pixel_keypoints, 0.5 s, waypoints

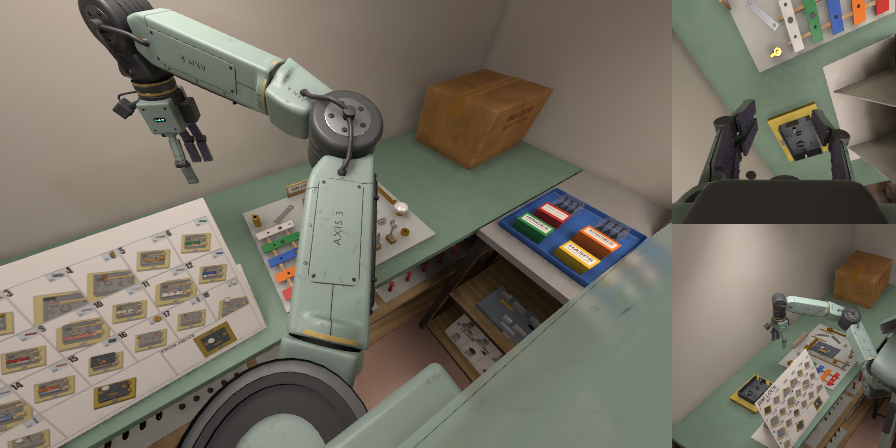R -308 -129 533, 0 67 74, 13 74 -66, 70. Base. Head -30 48. Camera 544, 0 -67 -74

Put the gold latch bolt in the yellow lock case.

R446338661461394630445426641 B500500500
